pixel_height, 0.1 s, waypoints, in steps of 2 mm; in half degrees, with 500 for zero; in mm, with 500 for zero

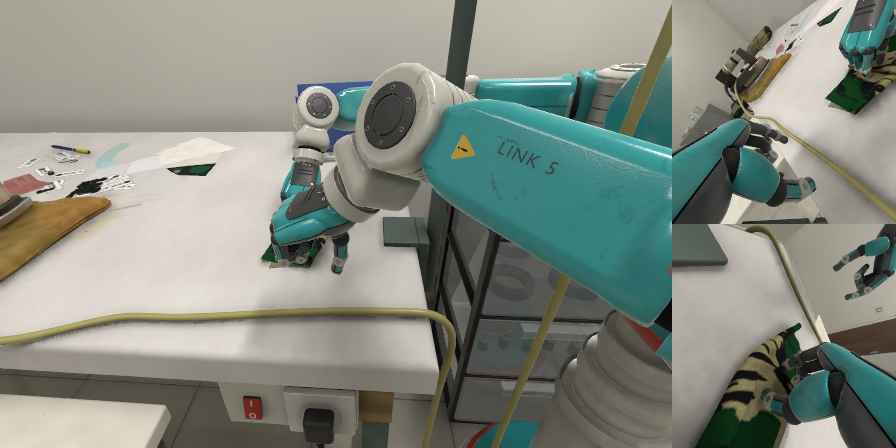R -51 268 431, -14 99 2, -9 0 -100, 9, tips 10 17 81, 10 44 82, 4 29 46, -6 26 41, -14 26 37. L -30 195 255, -4 99 15, 96 8 -26, 27, tips 10 -6 82, 10 -56 83, 4 -29 49, -6 -27 44, -14 -25 39. Camera 1058, -2 52 85, 100 3 0

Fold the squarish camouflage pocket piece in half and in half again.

R306226395499502500501t500500501i500501501m500500501r500500499l500501500 L308259432500500500499t500500500i500500500m500500500r500500500l500500500
